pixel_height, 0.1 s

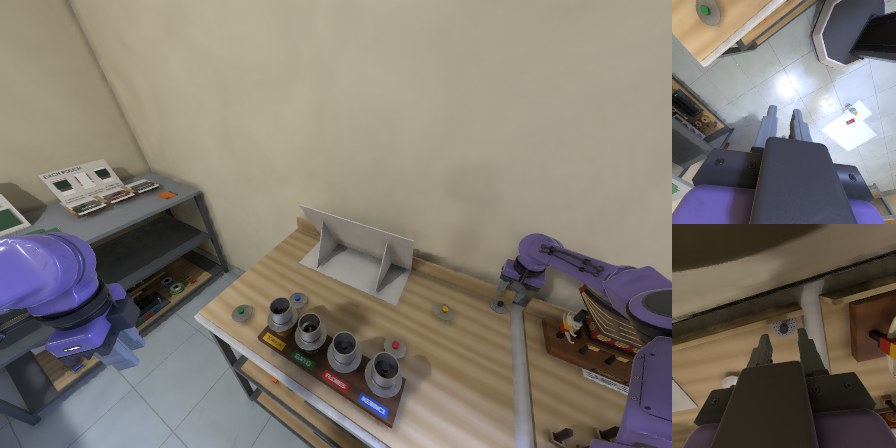R 560 622 483, 7 99 10, 82 0 -58, 38. L -354 410 195, 0 100 0, 32 0 -95, 21. Base. Camera 713, 0 58 81, 100 0 0

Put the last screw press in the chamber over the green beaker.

R506293083502502499500 L128352303
